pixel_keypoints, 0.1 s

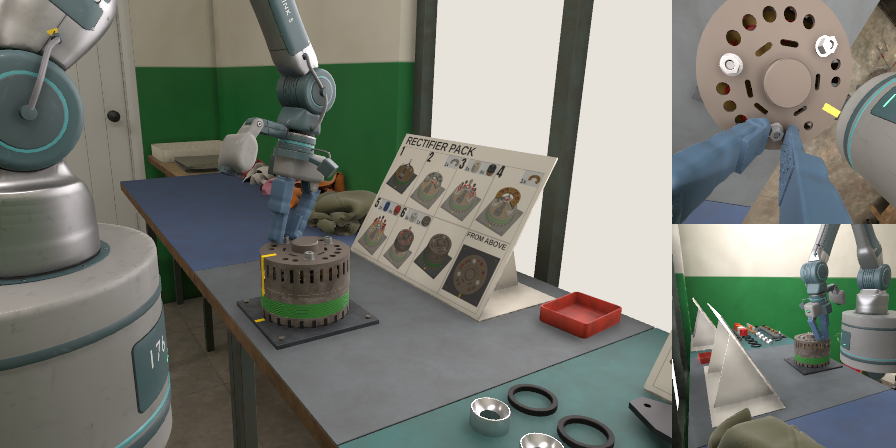R -98 20 912, -20 98 9, -71 -8 -70, 17. Camera 399, 0 -96 -27

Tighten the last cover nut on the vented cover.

R454413502450517500436516496
